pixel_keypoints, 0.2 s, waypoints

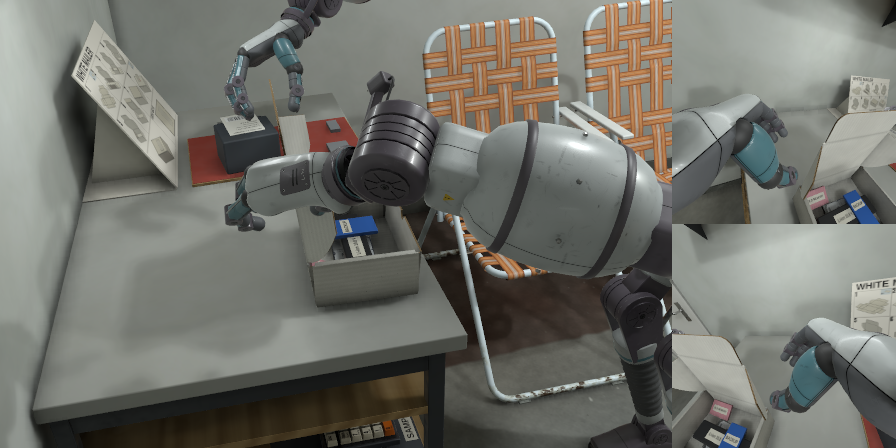R -116 -212 1274, 15 96 -22, -98 12 -15, 60, tips 21 18 153, 30 98 155, 6 98 154. L -64 -21 941, -3 28 96, 100 -7 5, 59, tips 21 -18 153, 30 -98 155, 5 -98 154. Base. Camera 1470, -6 -86 -50

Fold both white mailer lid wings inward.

R425254512455340507411347511t500500500i500500500m500500500 L447462518477496518419506515t500500500i500500500m501500500 B500500500
